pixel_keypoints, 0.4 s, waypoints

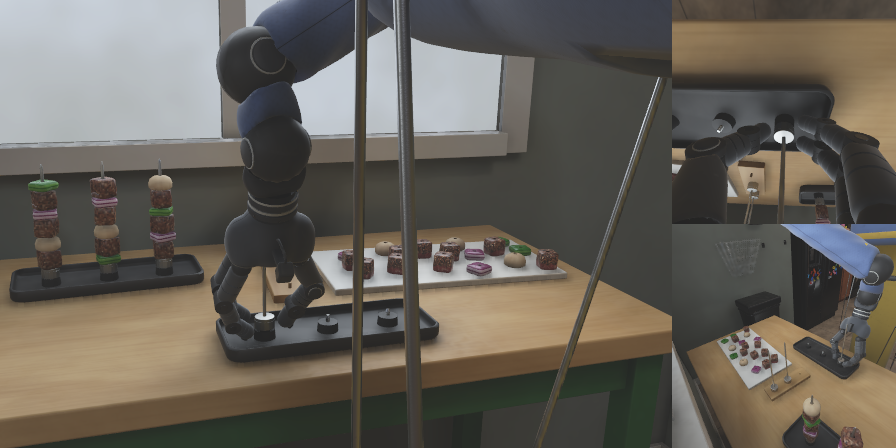R -95 124 970, -10 80 60, -97 6 -24, 34, tips 0 -29 177, 15 27 178, -15 28 178. Camera 414, 2 -97 -26

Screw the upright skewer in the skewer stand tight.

R453528517447626517414644487t500501500i500501500m500500500
